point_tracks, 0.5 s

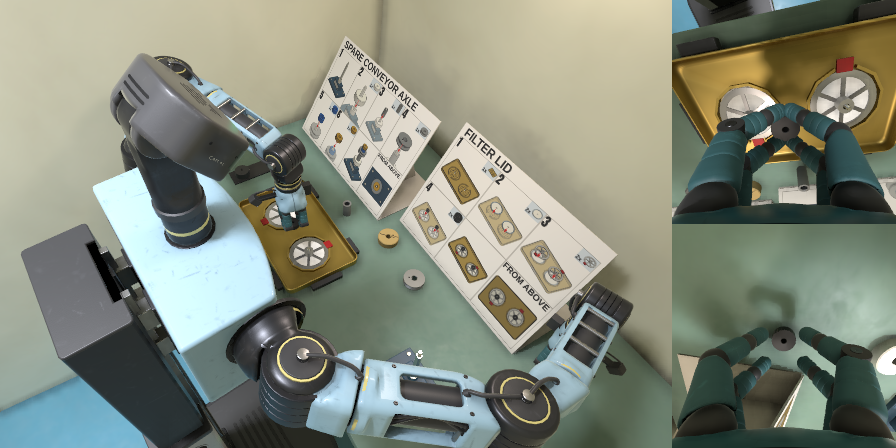R 441 277 966, 0 62 79, -75 52 -41, 31, tips 19 -23 131, 19 23 131, -19 23 131, -19 -23 131. L -103 -2 1152, 1 63 77, -33 -73 60, 0, tips 19 6 129, 19 -5 130, -19 -5 129, -19 8 130. Base. Camera 967, 0 -62 -78
0: (577.3, 334.2, 0.871)
1: (560.3, 352.3, 0.976)
2: (546.4, 368.3, 0.955)
3: (0.019, -0.023, 0.131)
4: (0.019, 0.023, 0.131)
5: (-0.019, 0.023, 0.131)
6: (-0.019, -0.023, 0.131)
10: (288.0, 187.8, 1.060)
11: (291.2, 219.2, 1.158)
12: (293.5, 225.2, 1.146)
13: (0.019, 0.006, 0.129)
14: (0.019, -0.005, 0.130)
15: (-0.019, -0.005, 0.129)
16: (-0.019, 0.008, 0.130)
base: (0.000, 0.000, 0.000)

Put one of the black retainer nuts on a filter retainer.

0: (577.3, 334.3, 0.871)
1: (560.3, 352.3, 0.976)
2: (546.4, 368.3, 0.955)
3: (0.019, -0.024, 0.131)
6: (-0.019, -0.022, 0.130)
10: (275.8, 165.8, 1.119)
11: (277.4, 198.2, 1.216)
12: (283.5, 201.7, 1.208)
13: (0.019, 0.000, 0.126)
14: (0.019, 0.009, 0.122)
15: (-0.019, 0.006, 0.123)
16: (-0.019, -0.006, 0.123)
